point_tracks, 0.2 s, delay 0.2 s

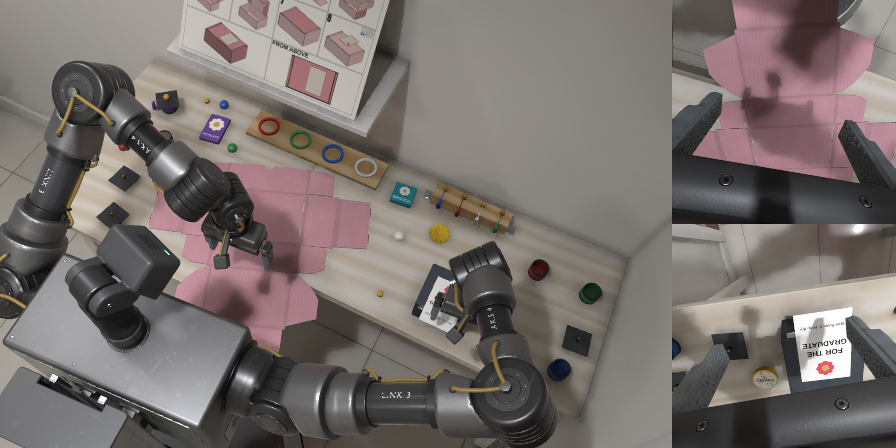R 258 205 1268, -3 49 87, -93 -34 16, 110. L -192 59 1257, -3 49 87, -93 -34 16, 110. Camera 2138, 3 -49 -87
0: (475.1, 301.5, 1.163)
1: (492.9, 335.7, 1.258)
2: (431.5, 312.3, 1.279)
10: (232.6, 223.4, 1.152)
11: (210.7, 241.4, 1.267)
12: (268.9, 263.8, 1.246)

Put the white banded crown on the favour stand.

0: (477.1, 300.4, 1.165)
1: (495.5, 331.1, 1.263)
2: (432.4, 314.7, 1.276)
10: (229.5, 220.2, 1.156)
11: (206.3, 242.2, 1.267)
12: (267.5, 257.7, 1.253)
